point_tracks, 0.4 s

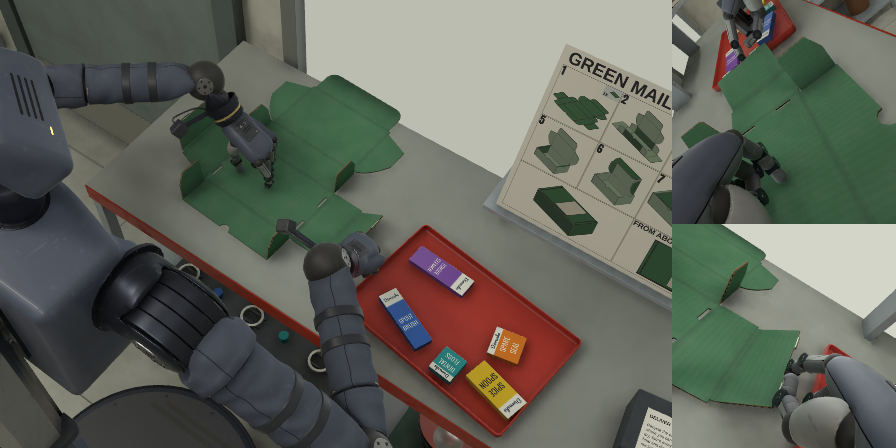R 20 82 1558, -11 48 87, 64 -64 43, 0, tips 33 78 94, 29 109 122, 5 40 64, -10 38 59, -22 38 55. L -162 -95 1698, 1 55 83, -82 -47 32, 35, tips 14 -12 124, 15 -80 125, 6 -44 70, -10 -41 62, -21 -40 56. Base. Camera 1370, 1 -56 -83
0: (354.7, 237.6, 1.453)
1: (342.5, 271.9, 1.554)
2: (349.6, 264.7, 1.562)
3: (0.033, 0.078, 0.094)
4: (0.029, 0.109, 0.122)
5: (0.005, 0.040, 0.064)
6: (-0.010, 0.038, 0.059)
7: (-0.022, 0.038, 0.055)
10: (247.3, 136.2, 1.599)
11: (241.9, 168.7, 1.707)
12: (263.9, 181.4, 1.690)
13: (0.014, -0.012, 0.124)
14: (0.015, -0.080, 0.125)
15: (0.006, -0.044, 0.070)
16: (-0.010, -0.041, 0.062)
17: (-0.021, -0.040, 0.056)
base: (0.000, 0.000, 0.000)

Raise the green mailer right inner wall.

0: (346.0, 228.3, 1.461)
1: (332.7, 262.2, 1.562)
2: (339.5, 254.8, 1.571)
4: (0.032, 0.109, 0.122)
5: (0.005, 0.040, 0.065)
10: (246.5, 142.4, 1.616)
11: (243.3, 176.2, 1.722)
12: (259.2, 185.5, 1.709)
13: (0.015, -0.018, 0.125)
14: (0.016, -0.077, 0.126)
16: (-0.010, -0.041, 0.061)
